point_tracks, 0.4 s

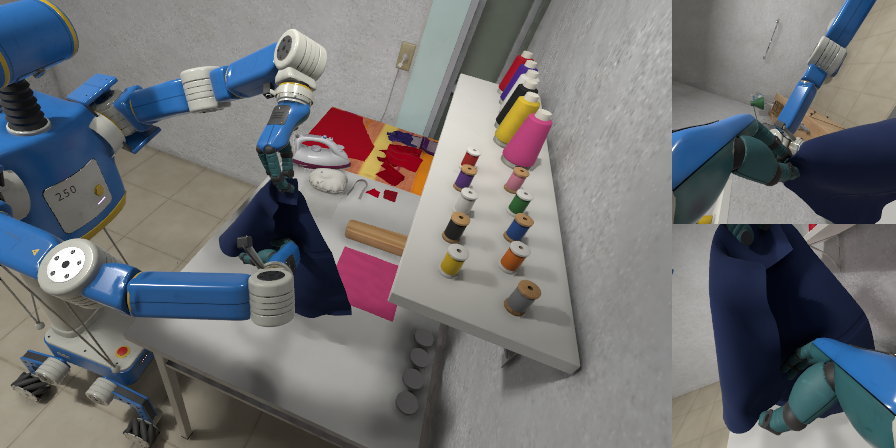R -157 56 786, -68 -8 73, 72 -26 64, 61, tips 15 9 124, 21 85 125, 4 85 126. L -91 -71 676, 15 86 49, 43 -50 75, 0, tips 16 -37 126, 22 -51 126, 4 -49 125. Base. Camera 917, 16 -72 -68
0: (294.2, 258.3, 0.699)
1: (242.8, 256.1, 0.760)
2: (275.9, 244.2, 0.812)
3: (0.015, 0.009, 0.124)
4: (0.021, 0.085, 0.125)
5: (0.004, 0.085, 0.126)
10: (269.0, 116.9, 0.617)
11: (287.4, 181.1, 0.683)
12: (281.5, 185.8, 0.668)
13: (0.016, -0.037, 0.126)
14: (0.022, -0.051, 0.126)
15: (0.004, -0.049, 0.125)
base: (0.000, 0.000, 0.000)

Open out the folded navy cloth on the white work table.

0: (287.6, 250.0, 0.715)
1: (237.4, 250.6, 0.775)
2: (269.2, 237.6, 0.828)
4: (0.021, 0.084, 0.125)
10: (268.3, 117.3, 0.615)
11: (286.9, 181.6, 0.682)
12: (281.0, 186.3, 0.667)
13: (0.017, -0.059, 0.118)
14: (0.020, -0.038, 0.120)
15: (0.005, -0.044, 0.123)
